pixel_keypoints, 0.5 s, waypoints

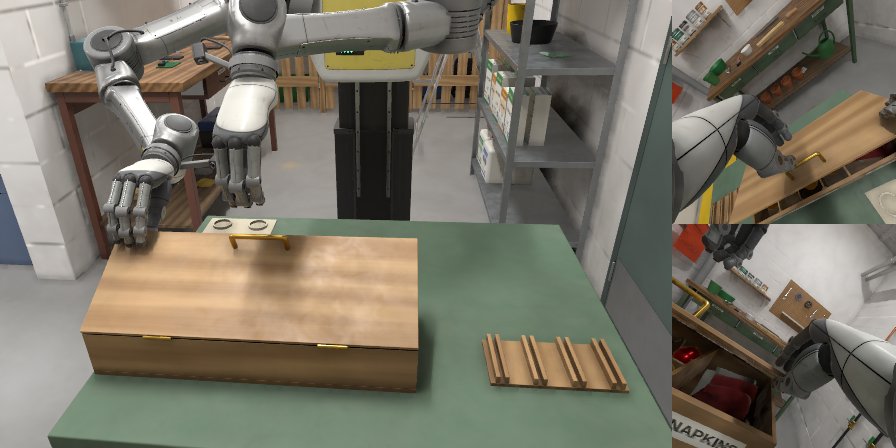R -299 23 804, -5 98 -21, -11 -21 -97, 16, tips 16 34 135, 25 67 136, 7 67 135, -12 67 131. L -127 -46 719, 4 86 52, 11 -52 85, 24, tips 15 -30 134, 25 -70 135, 7 -70 135, -11 -71 131. Base. Camera 539, -3 -88 -47

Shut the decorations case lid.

R316410500310523497301517503t500502500i500500500m500500500r500499500 L398351523t500500499i500499500m500500500r500499500
